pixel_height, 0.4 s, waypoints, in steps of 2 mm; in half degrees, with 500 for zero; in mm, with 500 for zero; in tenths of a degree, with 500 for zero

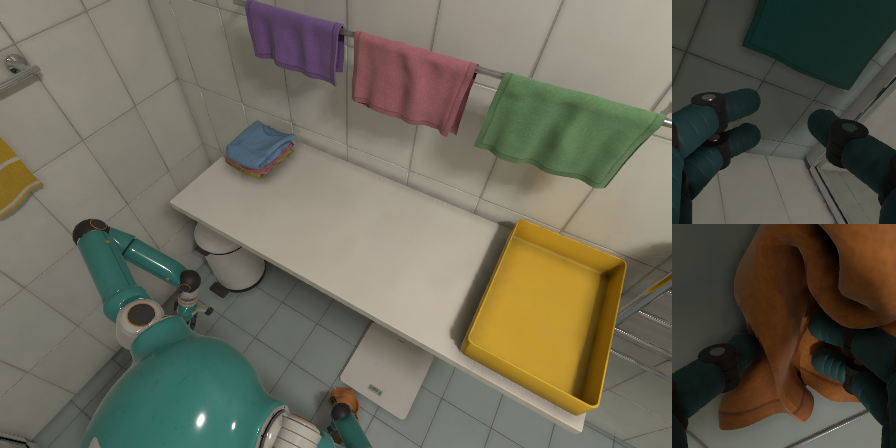R -14 1645 286, 0 100 6, 88 -2 48, 29, tips 0 -23 145, 12 22 146, -12 24 145. L -549 1266 508, -26 90 -35, 0 -37 -93, 27, tips 0 23 146, 12 -22 147, -12 -22 147. Base. Camera 1667, -2 79 61, 100 2 0

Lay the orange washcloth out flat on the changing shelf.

R341423010499500501475t500517495i500487497m500488498 L185331201500500500501t500501499i500499499m500500501 B500500500
